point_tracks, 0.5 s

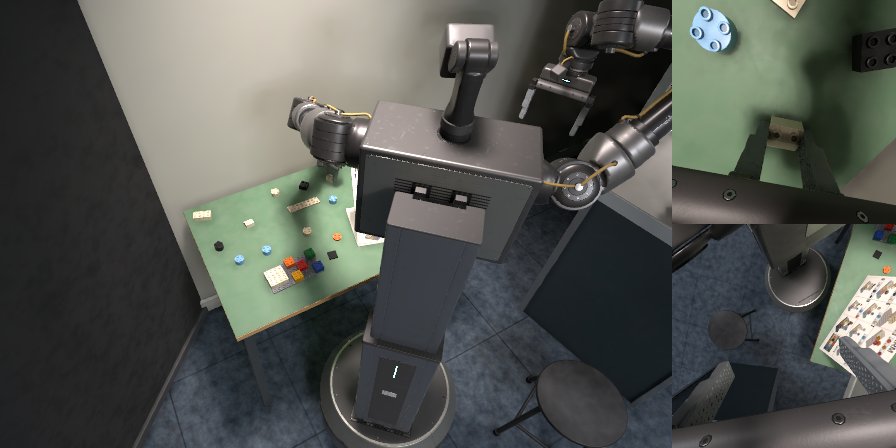R 508 -246 1070, -13 77 62, -84 -42 35, 110. L -20 -194 1812, -1 65 76, -75 -50 42, 30. Base. Camera 2022, 1 -65 -76
0: (569.9, 71.1, 0.996)
1: (574.9, 129.9, 1.047)
2: (520.4, 111.4, 1.093)
10: (330.2, 152.4, 1.721)
11: (325.4, 172.4, 1.823)
12: (334.7, 178.1, 1.801)
base: (0.000, 0.000, 0.000)

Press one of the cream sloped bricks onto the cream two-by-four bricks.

0: (569.7, 71.1, 0.995)
1: (574.7, 129.9, 1.047)
2: (520.2, 111.4, 1.092)
10: (322.2, 159.9, 1.646)
11: (320.7, 182.1, 1.742)
12: (324.3, 184.6, 1.733)
